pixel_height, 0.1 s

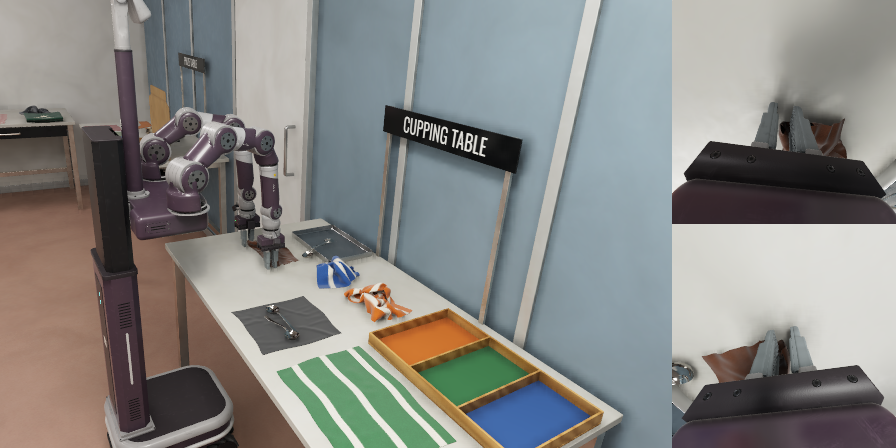R -202 869 1779, 0 100 0, -85 0 -53, 20. L -325 871 1982, 0 100 0, 85 0 53, 20. Base. Camera 885, 2 36 93, 100 -6 0

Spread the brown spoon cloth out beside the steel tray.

R270264017 L246242015 B500500500
